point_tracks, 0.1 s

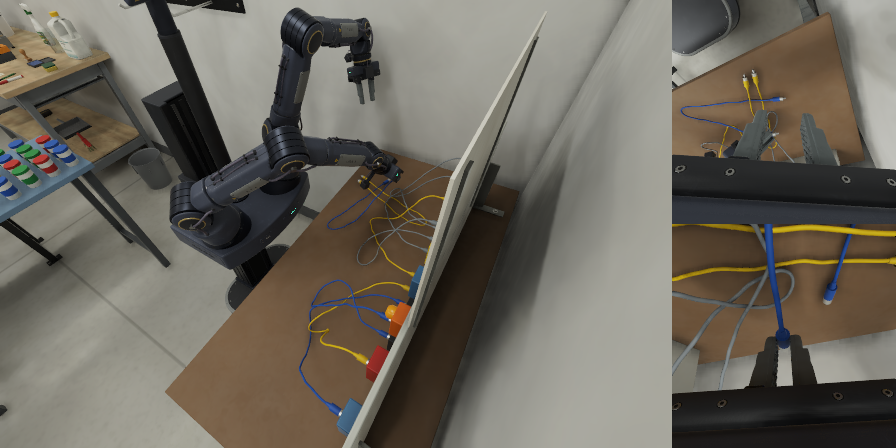R 223 -179 1132, 52 15 84, -67 -53 51, 12. L 119 -476 1152, 19 81 55, 88 -39 26, 34. Base. Camera 1652, -6 -65 -76
0: (382.1, 165.2, 1.031)
1: (397.8, 177.2, 1.124)
2: (391.1, 173.3, 1.140)
10: (361.6, 63.4, 1.086)
11: (372.3, 96.1, 1.159)
12: (360.0, 100.2, 1.145)
base: (0.000, 0.000, 0.000)

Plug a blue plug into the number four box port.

0: (380.4, 166.8, 0.998)
1: (397.5, 180.1, 1.087)
2: (393.8, 177.2, 1.098)
10: (361.5, 63.5, 1.085)
11: (372.2, 96.2, 1.159)
12: (360.0, 100.2, 1.144)
